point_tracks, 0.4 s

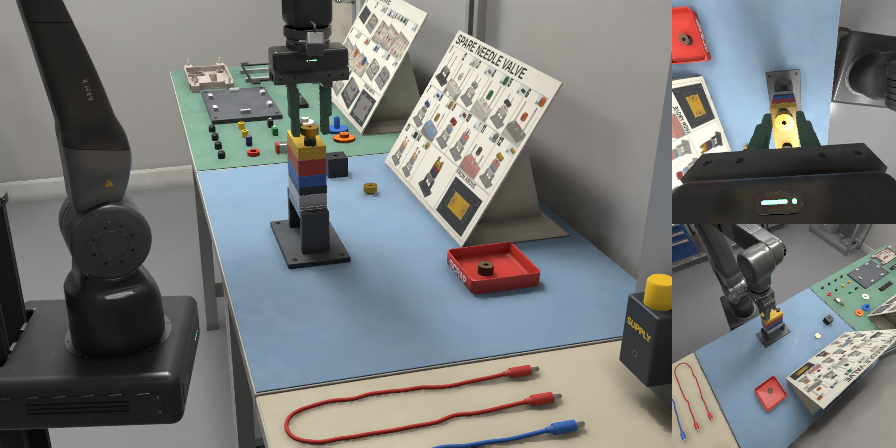R -39 -147 1265, 1 91 41, -97 11 -21, 34. Base. Camera 598, -1 -91 -41
0: (307.0, 46.5, 1.215)
1: (326.5, 124.2, 1.270)
2: (291.6, 127.2, 1.259)
base: (0.000, 0.000, 0.000)

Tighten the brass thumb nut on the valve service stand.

0: (306.9, 47.7, 1.217)
1: (325.4, 125.3, 1.272)
2: (292.4, 128.2, 1.261)
